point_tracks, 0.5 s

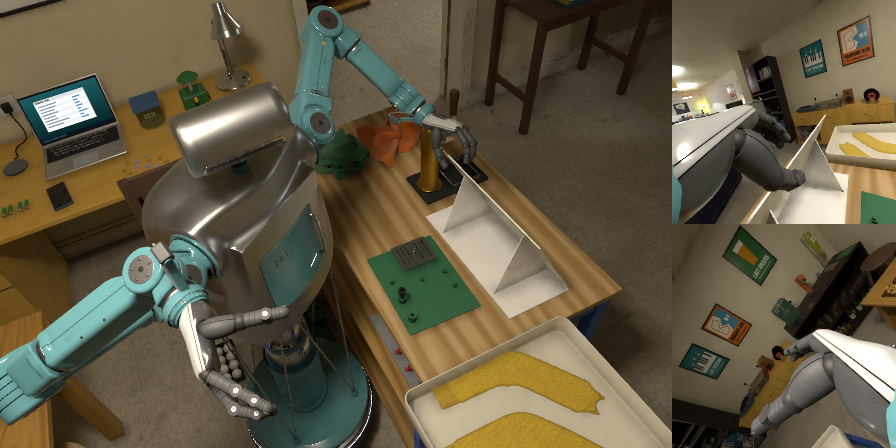R -79 167 653, 98 4 -19, -12 90 -41, 96, tips 15 -12 123, 21 106 124, 4 106 125. L 309 -162 1357, 26 96 11, -79 15 59, 47, tips 16 -16 124, 23 -77 125, 7 -77 125. Base. Camera 1223, -11 -67 -73
0: (181.9, 349.3, 0.675)
1: (279.0, 312.0, 0.676)
2: (263.4, 406.6, 0.629)
3: (0.015, -0.012, 0.123)
4: (0.021, 0.106, 0.124)
5: (0.004, 0.106, 0.125)
10: (443.5, 114.5, 1.344)
11: (443.0, 163.0, 1.377)
12: (466.9, 157.3, 1.337)
13: (0.016, -0.016, 0.124)
14: (0.023, -0.077, 0.125)
15: (0.007, -0.077, 0.125)
base: (0.000, 0.000, 0.000)

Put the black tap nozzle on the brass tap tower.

0: (182.0, 349.2, 0.675)
1: (279.1, 312.0, 0.676)
2: (263.5, 406.6, 0.629)
10: (430.0, 158.1, 1.390)
11: (416.9, 203.6, 1.401)
12: (439.6, 202.8, 1.360)
15: (0.007, -0.078, 0.125)
